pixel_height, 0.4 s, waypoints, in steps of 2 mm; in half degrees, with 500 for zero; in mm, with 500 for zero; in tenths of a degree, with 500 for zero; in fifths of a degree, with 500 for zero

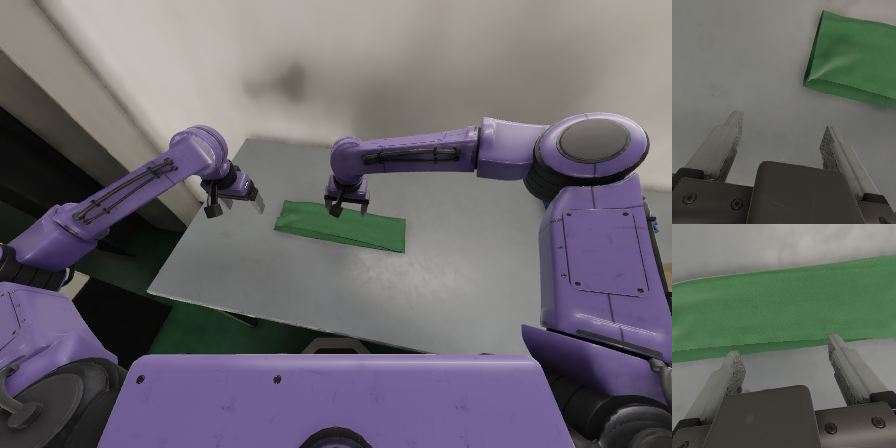R 30 525 388, 1 99 10, 99 0 -14, 86. L -247 482 368, 2 99 14, 99 0 -14, 80. Base. Head 0 57. Camera 1453, 0 84 54, 100 0 0

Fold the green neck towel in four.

R337212429488506502500 L244205485500500500501 B500500500
